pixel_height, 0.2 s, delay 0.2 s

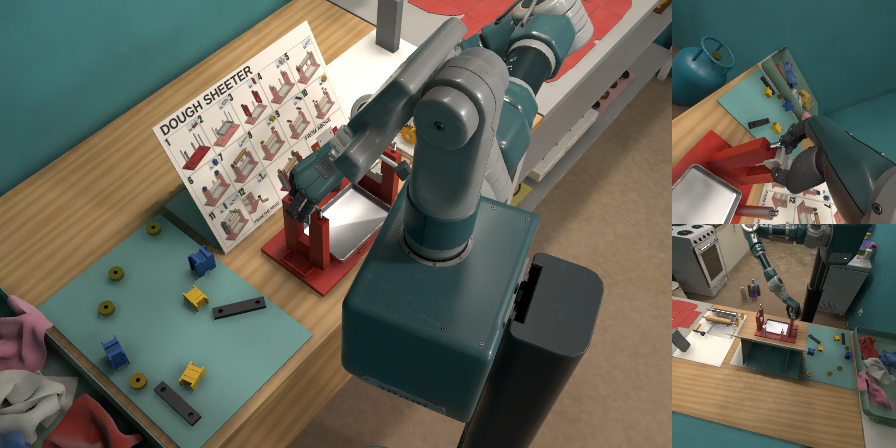R -51 1051 831, -34 93 12, -64 -14 -76, 23, tips 15 27 124, 24 64 126, 7 66 125, -10 42 56, -22 42 51. Base. Camera 1220, 0 80 60, 100 0 0

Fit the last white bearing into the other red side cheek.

R305212157500500500485t503519494i498490497m499491497r500500500l501499501 B500500500
